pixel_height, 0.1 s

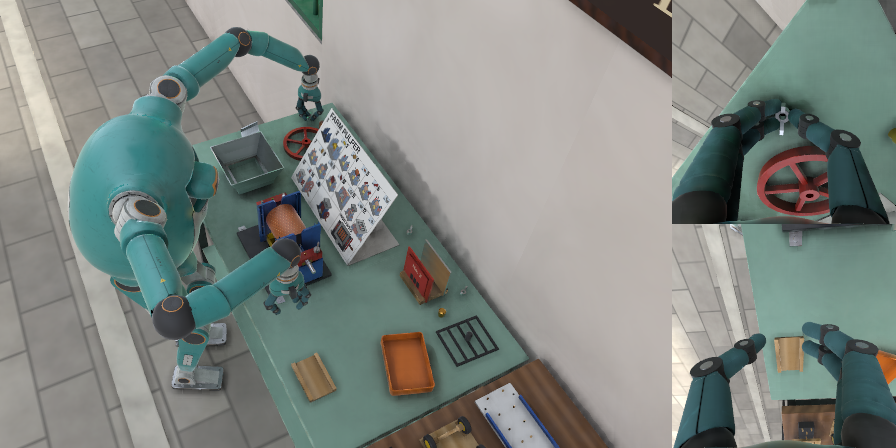R -75 1409 868, 0 100 0, 89 0 46, 40, tips 0 -29 145, 12 28 147, -12 28 146. L -40 1564 1810, 1 100 1, 92 -1 -39, 7, tips 0 13 145, 12 -10 146, -12 -11 146. Base. Camera 1581, 3 77 63, 100 -4 0

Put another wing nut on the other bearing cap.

R287305172500500500501t500500500i500501500m500501500 L308114021500500501493t500492497i500506498m500506498 B500500500
